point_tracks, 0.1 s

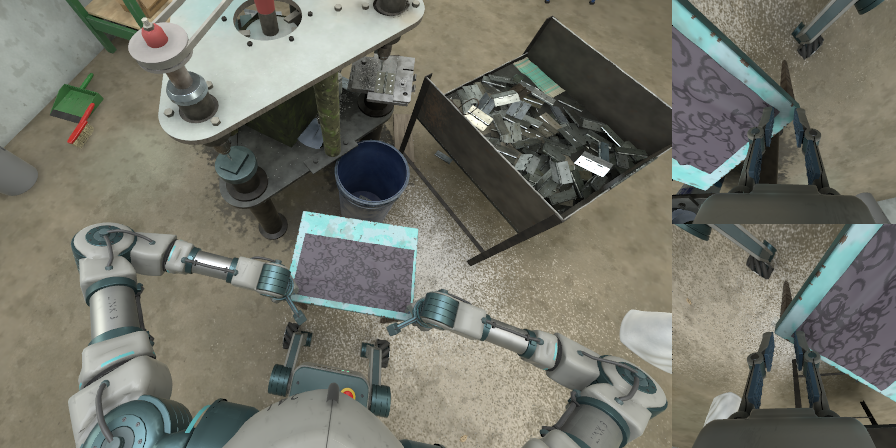R 224 266 801, 1 37 93, -45 -83 33, 26. L -141 206 825, 0 36 93, -84 50 -19, 26. Base. Head 10 69. Camera 1350, 0 -36 -93
0: (424.9, 312.3, 0.689)
1: (417.0, 322.6, 0.794)
2: (408.4, 307.6, 0.809)
10: (280.2, 286.1, 0.713)
11: (280.9, 296.5, 0.820)
12: (294.5, 288.1, 0.829)
base: (0.000, 0.000, 0.000)
head: (0.175, 1.200)

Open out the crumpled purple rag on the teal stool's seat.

0: (426.2, 310.9, 0.681)
1: (417.9, 321.9, 0.784)
2: (409.5, 306.7, 0.800)
10: (279.2, 284.8, 0.704)
11: (280.1, 295.6, 0.811)
12: (293.7, 286.9, 0.820)
